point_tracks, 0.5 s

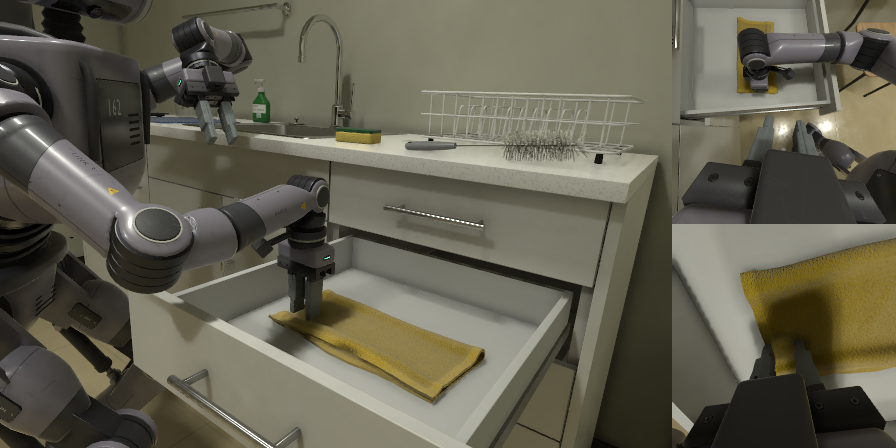R -56 151 802, -4 96 27, 76 20 -62, 28. L -205 -158 797, 31 92 -22, -79 13 -59, 28. Camera 998, 5 -96 -26
0: (305.1, 243.3, 0.770)
1: (294.6, 302.6, 0.817)
2: (313.7, 311.1, 0.787)
10: (203.8, 77.3, 0.823)
11: (207.5, 134.8, 0.783)
12: (232.9, 134.5, 0.811)

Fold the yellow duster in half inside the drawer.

0: (305.2, 245.0, 0.771)
1: (298.8, 306.1, 0.811)
2: (308.8, 310.6, 0.795)
10: (204.0, 77.3, 0.823)
11: (207.7, 134.8, 0.783)
12: (233.1, 134.6, 0.811)
